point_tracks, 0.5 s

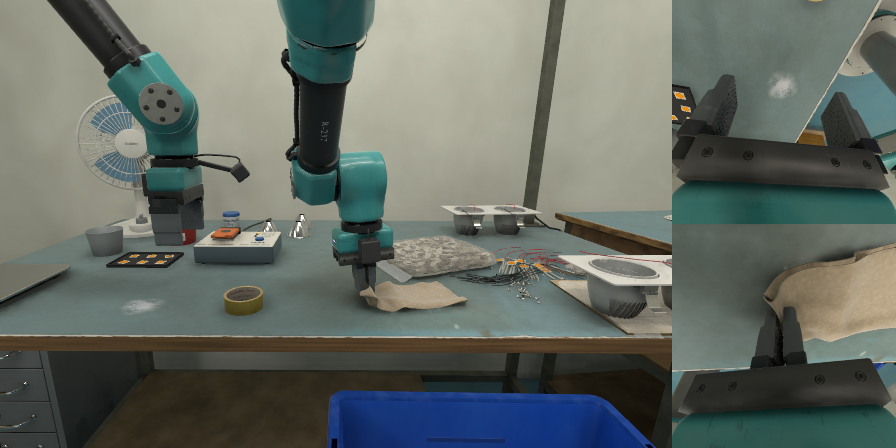R 50 107 612, 6 97 24, 97 -11 20, 4. L -256 9 578, -1 97 23, 5 23 -97, 90. Camera 277, 1 -97 -23
0: (360.3, 217.4, 0.583)
1: (356.7, 284.7, 0.610)
2: (369.9, 282.6, 0.615)
10: (173.4, 154.9, 0.550)
11: (166.6, 237.6, 0.524)
12: (192.3, 221.0, 0.631)

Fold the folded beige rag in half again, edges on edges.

0: (375.2, 205.2, 0.583)
1: (366.4, 273.0, 0.609)
2: (380.8, 271.7, 0.615)
10: (173.3, 154.9, 0.550)
11: (166.6, 237.6, 0.524)
12: (192.2, 221.0, 0.631)
